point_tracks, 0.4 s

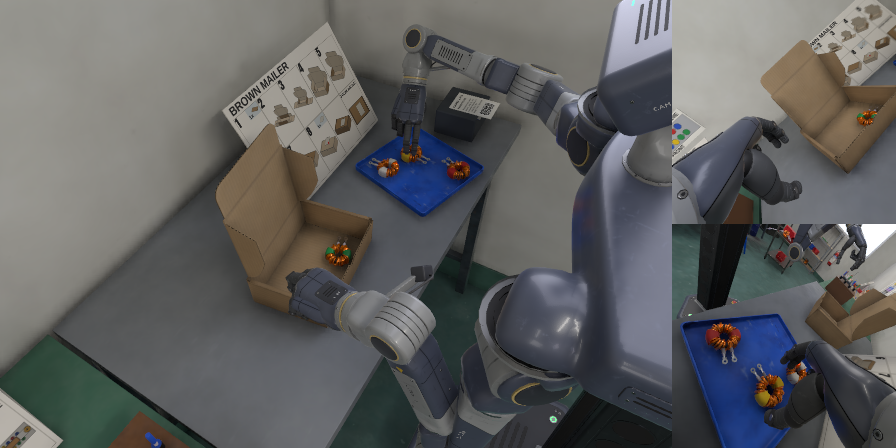R 198 -216 1313, 6 66 75, -27 74 -62, 72, tips 15 3 125, 24 91 125, 6 90 125, -10 40 66, -21 39 59. L -31 135 846, -20 45 87, 70 68 -20, 60, tips 15 -9 124, 24 -84 125, 6 -85 125, -10 -41 66, -21 -39 60. Base. Camera 922, -6 -66 -75
0: (415.5, 98.7, 1.223)
1: (415.9, 126.9, 1.342)
2: (409.3, 149.9, 1.285)
3: (0.015, 0.003, 0.125)
4: (0.024, 0.091, 0.125)
5: (0.006, 0.090, 0.125)
6: (-0.010, 0.040, 0.066)
7: (-0.021, 0.039, 0.059)
10: (330.2, 279.4, 0.742)
11: (333.5, 322.9, 0.838)
12: (299.6, 288.0, 0.854)
13: (0.015, -0.009, 0.124)
14: (0.024, -0.084, 0.125)
15: (0.006, -0.085, 0.125)
16: (-0.010, -0.041, 0.066)
17: (-0.021, -0.039, 0.060)
base: (0.000, 0.000, 0.000)

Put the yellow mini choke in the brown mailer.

0: (413.4, 107.3, 1.242)
1: (414.0, 134.3, 1.361)
2: (407.4, 157.3, 1.304)
10: (330.0, 279.3, 0.742)
11: (333.4, 322.8, 0.839)
12: (299.6, 287.9, 0.854)
